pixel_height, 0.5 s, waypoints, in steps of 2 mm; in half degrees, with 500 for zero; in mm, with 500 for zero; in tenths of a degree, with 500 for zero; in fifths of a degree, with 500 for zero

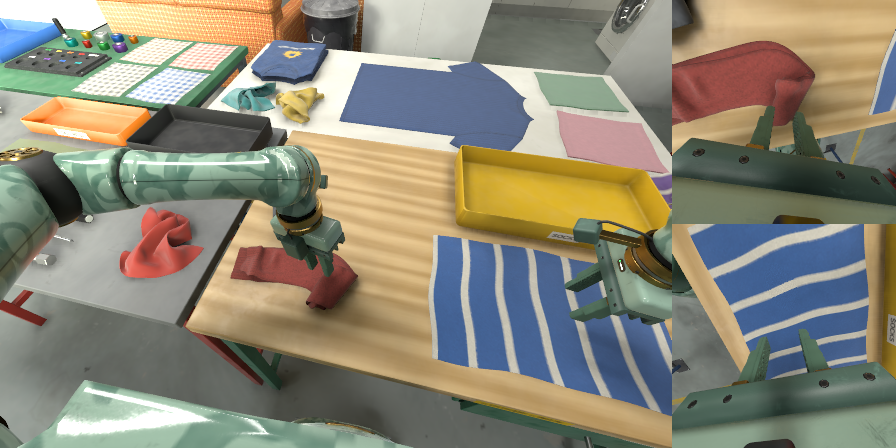R 385 433 186, -6 100 6, 29 -4 96, 40. L -30 469 268, 18 98 -10, 84 -21 -50, 26. Base. Head 10 52. Camera 1405, 0 79 62, 100 0 0

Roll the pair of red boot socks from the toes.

R578299486500500500500 L336274468524500541500 B500500500
